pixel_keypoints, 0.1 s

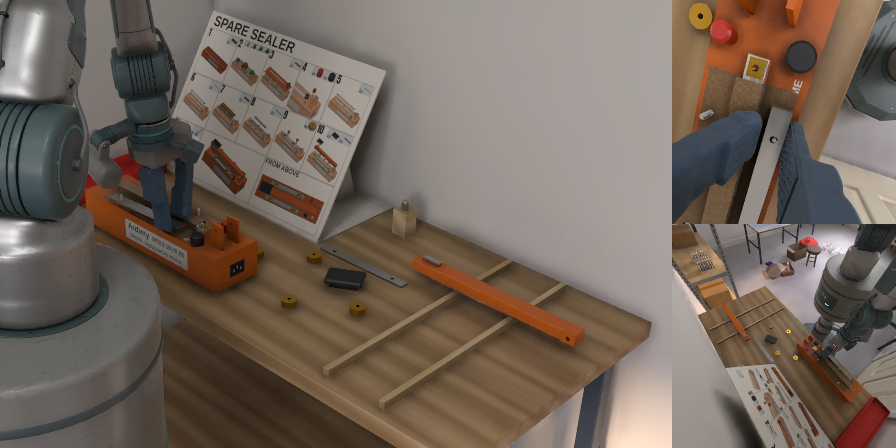R -261 -6 1721, 7 86 50, -67 41 -62, 20. Base. Camera 895, 4 -88 -47

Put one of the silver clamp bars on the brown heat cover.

R318384498338482497320496498 B500500500
